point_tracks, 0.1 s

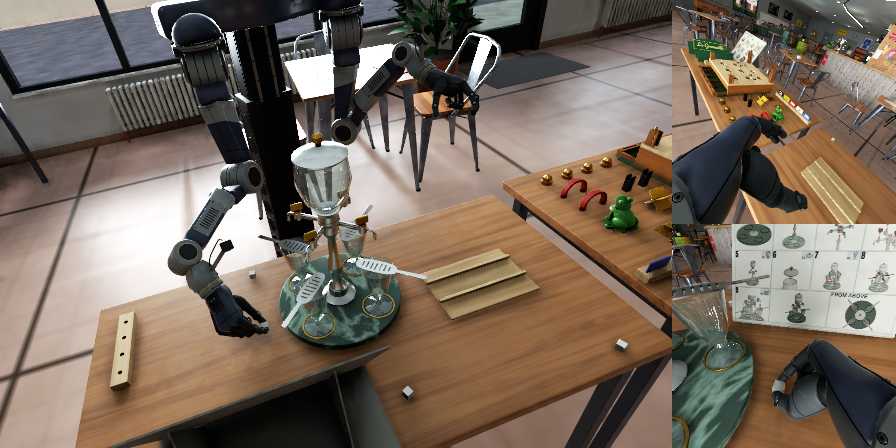R -173 238 943, 66 51 55, 22 57 -79, 4, tips 15 32 124, 16 59 126, 7 44 65, -10 40 58, -22 40 53. L 321 -305 1090, 2 95 -30, -99 6 10, 85, tips 15 4 124, 24 -96 126, 7 -96 125, -10 -40 66, -21 -39 59. Base. Camera 765, -10 -79 -61
0: (218.8, 304.4, 0.877)
1: (260.6, 320.8, 0.952)
2: (261.4, 328.8, 0.933)
3: (0.015, 0.032, 0.124)
4: (0.016, 0.059, 0.126)
5: (0.007, 0.044, 0.065)
6: (-0.010, 0.040, 0.058)
7: (-0.022, 0.040, 0.053)
10: (449.1, 72.3, 1.126)
11: (434.2, 111.5, 1.095)
12: (473.9, 108.2, 1.085)
13: (0.015, 0.004, 0.124)
14: (0.024, -0.096, 0.126)
15: (0.007, -0.096, 0.125)
16: (-0.010, -0.040, 0.066)
17: (-0.021, -0.039, 0.059)
base: (0.000, 0.000, 0.000)

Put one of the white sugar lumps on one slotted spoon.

0: (217.3, 301.5, 0.871)
1: (259.6, 318.9, 0.945)
2: (260.2, 325.5, 0.929)
3: (0.015, 0.040, 0.122)
4: (0.017, 0.050, 0.123)
6: (-0.010, 0.042, 0.057)
7: (-0.021, 0.041, 0.052)
10: (449.0, 72.3, 1.126)
11: (434.2, 111.4, 1.095)
12: (473.8, 108.1, 1.085)
13: (0.015, 0.003, 0.124)
